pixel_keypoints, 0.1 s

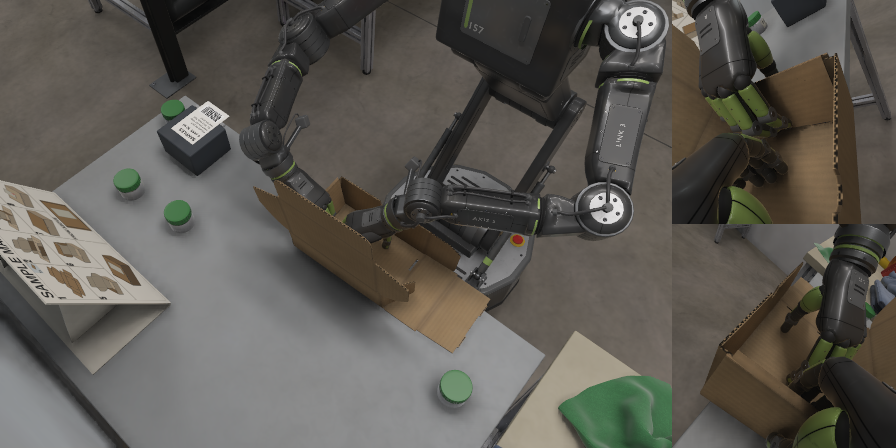R -44 -16 1177, 4 52 85, 80 50 -34, 20, tips 15 37 123, 20 71 125, 4 72 124, -13 69 121, -27 71 109. L 58 39 1157, 1 53 85, 99 9 -7, 73, tips 14 0 124, 21 -89 125, 4 -88 124, -12 -91 122, -28 -93 108. Base. Camera 1801, -2 -53 -85

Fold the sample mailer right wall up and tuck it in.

R475441505475485502483493507t502517493i500491497m500497499r500498500l500500500 L530487513548533512508529512t501495500i500499500m500493502r500500500l500500500 B500500500
